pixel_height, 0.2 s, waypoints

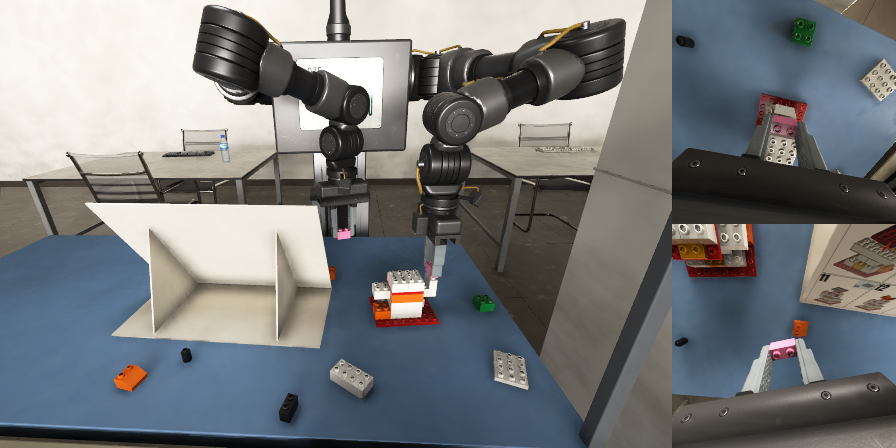R 10 304 687, 0 100 -1, -96 0 -27, 31. L 190 326 556, 0 100 0, 6 0 -100, 30. Base. Camera 436, -1 38 92, 100 2 0

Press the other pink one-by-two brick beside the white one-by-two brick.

R342230132500499500470 L432266105500501500470 B500500500
